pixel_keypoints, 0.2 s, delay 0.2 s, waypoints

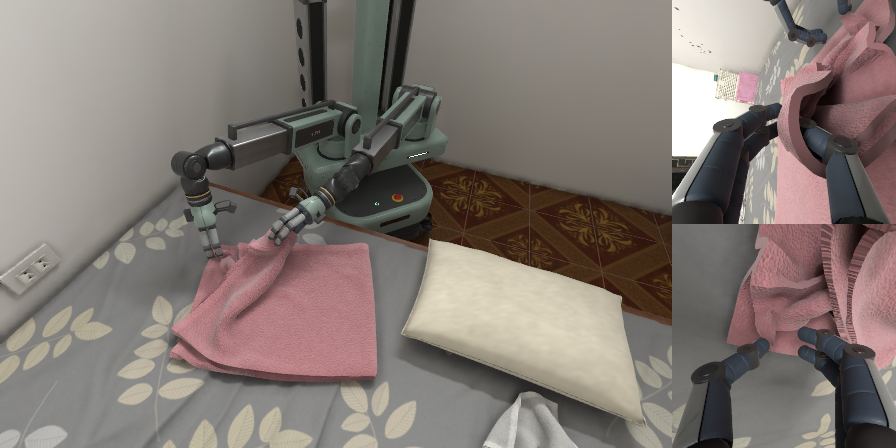R -329 70 917, 7 85 52, 30 47 -83, 30, tips 0 -24 145, 12 23 146, -12 23 147. L -149 38 856, -72 64 -27, 1 39 92, 0, tips 0 10 146, 12 -9 148, -12 -6 148. Camera 775, 1 -69 -73

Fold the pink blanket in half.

R370489513382530526379551523t500498500i500502500m500502500 L476476502442522496441519505t500470482i500525487m500526485
